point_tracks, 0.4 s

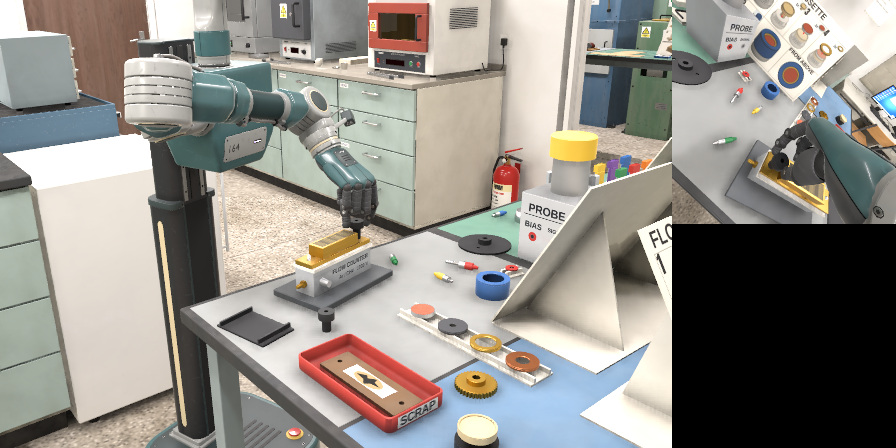R 38 -7 1226, 2 94 34, 76 20 -61, 0, tips 1 36 124, 29 58 125, 6 44 70, -9 41 62, -22 40 56. Base. Camera 524, -2 -94 -34
0: (354.5, 156.5, 1.185)
1: (351.1, 218.2, 1.232)
2: (359.6, 220.4, 1.219)
3: (0.001, 0.036, 0.124)
4: (0.029, 0.058, 0.125)
5: (0.006, 0.044, 0.070)
6: (-0.009, 0.041, 0.062)
7: (-0.022, 0.040, 0.056)
base: (0.000, 0.000, 0.000)

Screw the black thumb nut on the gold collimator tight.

0: (354.8, 156.4, 1.185)
1: (351.4, 218.1, 1.232)
2: (359.8, 220.2, 1.219)
3: (0.013, 0.040, 0.122)
4: (0.021, 0.055, 0.122)
5: (0.006, 0.044, 0.069)
6: (-0.010, 0.041, 0.062)
7: (-0.021, 0.041, 0.055)
